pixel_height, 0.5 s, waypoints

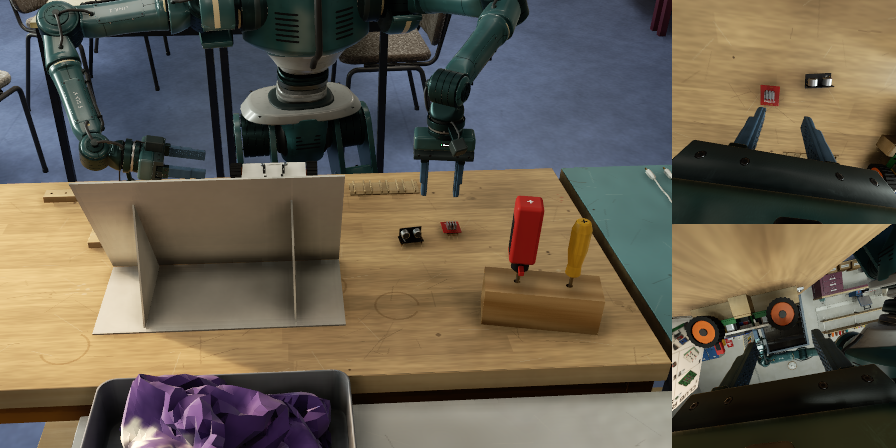R -284 759 1427, 97 21 14, -15 0 99, 74. L 200 749 1305, -1 100 0, -100 -1 8, 50. Base. Camera 844, 0 54 84, 100 0 0

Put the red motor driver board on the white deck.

R199163085 L452206056500485500499 B500500500
